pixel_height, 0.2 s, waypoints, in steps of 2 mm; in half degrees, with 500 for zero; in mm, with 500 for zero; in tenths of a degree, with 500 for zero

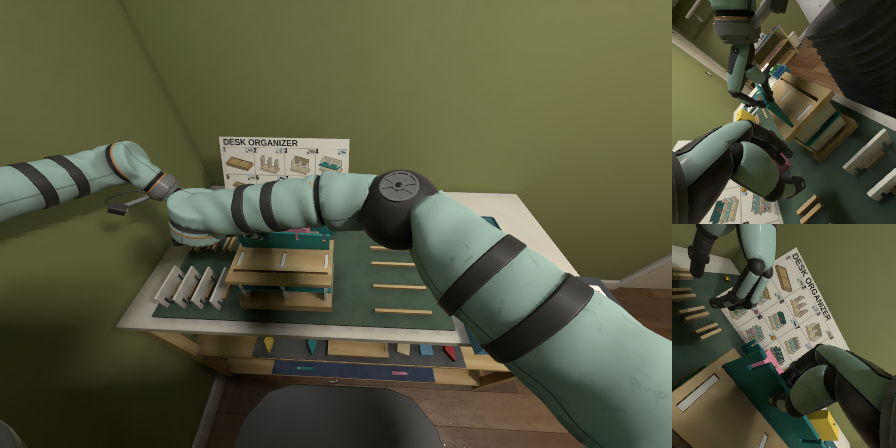R -178 408 343, 20 98 6, 4 -7 100, 1, tips 12 31 104, 16 44 105, 3 44 105. L -323 421 374, 0 100 0, -100 0 4, 26, tips 13 -20 104, 18 -58 105, 3 -58 105. Base. Camera 1413, 0 74 68, 100 0 0

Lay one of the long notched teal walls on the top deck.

R260234501500500500499t501515495i500490496m501496498 L207227496 B500500500
